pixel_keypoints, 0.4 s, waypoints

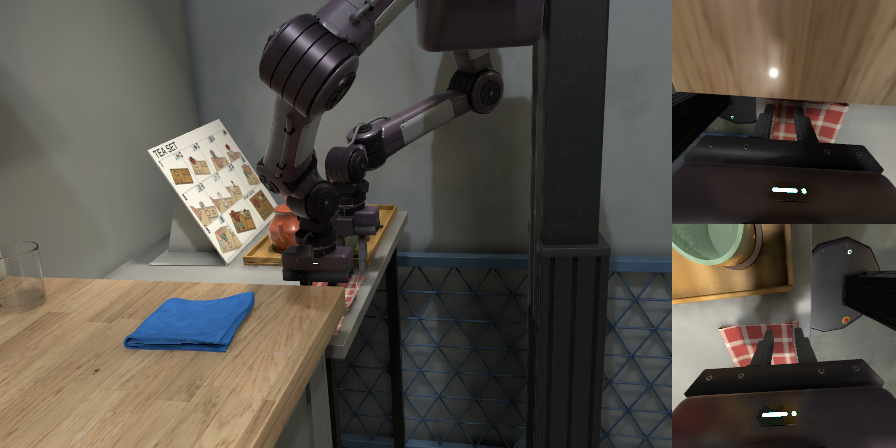R 34 84 1350, 7 95 30, 96 1 -26, 30. L -23 157 1134, 7 95 30, -97 -1 26, 30. Base. Camera 515, -7 -95 -30

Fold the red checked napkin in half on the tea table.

R507467485499550490524555481 L474470472459573476503575469 B500500500
